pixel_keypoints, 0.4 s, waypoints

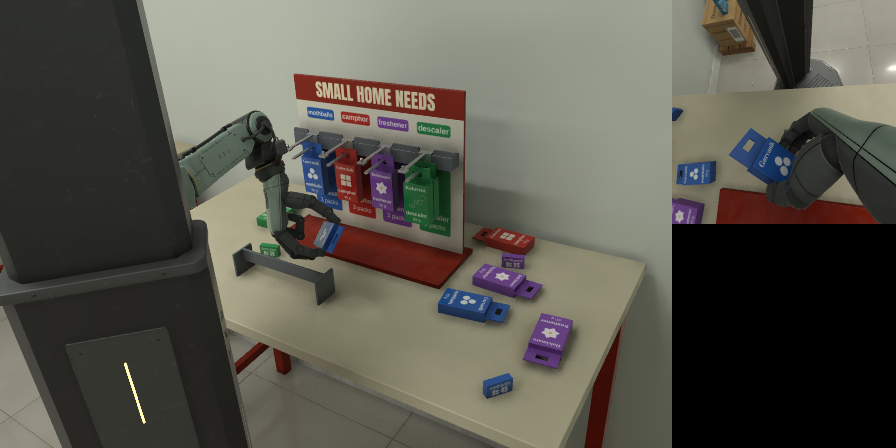R -25 25 1285, 86 44 25, -44 89 -6, 52, tips 19 19 149, 31 90 150, 9 90 150, -14 51 68. Base. Camera 1522, -9 -88 -47

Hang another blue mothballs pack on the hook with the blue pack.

R421486518476482530474520520t501516498i499493499m500491498r500500500 B500500500
